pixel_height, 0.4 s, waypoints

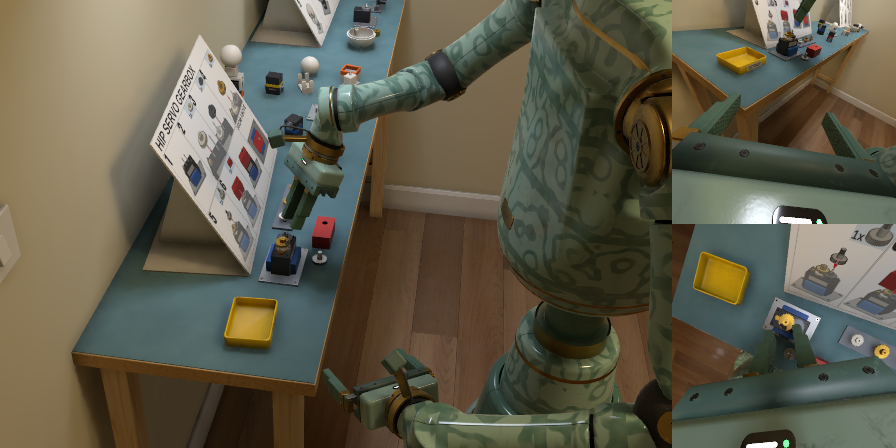R -53 872 1189, -36 91 -20, -47 0 88, 24. L 67 930 893, -40 29 87, 91 4 41, 110. Base. Camera 982, 1 60 80, 100 -2 0

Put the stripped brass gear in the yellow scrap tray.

R281228089500494501500 L365367052
